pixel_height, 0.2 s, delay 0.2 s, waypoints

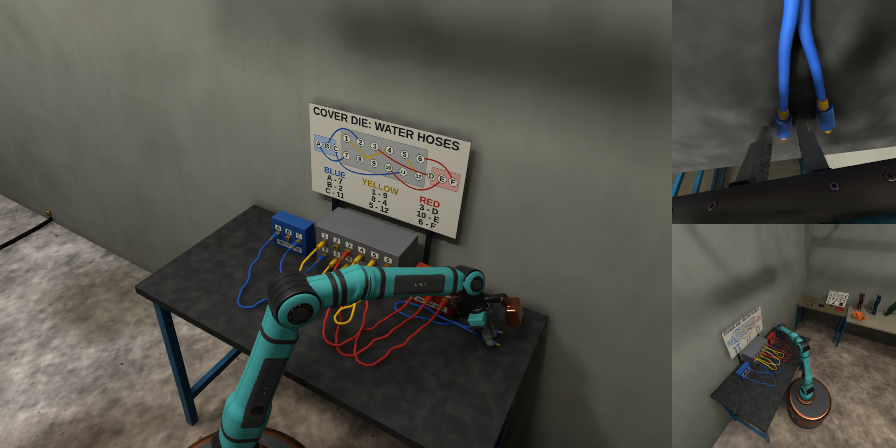R 483 1194 1102, 42 88 -20, 42 1 91, 28. Base. Camera 1220, 0 57 82, 100 0 0

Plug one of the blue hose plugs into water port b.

R490338019 B500501500
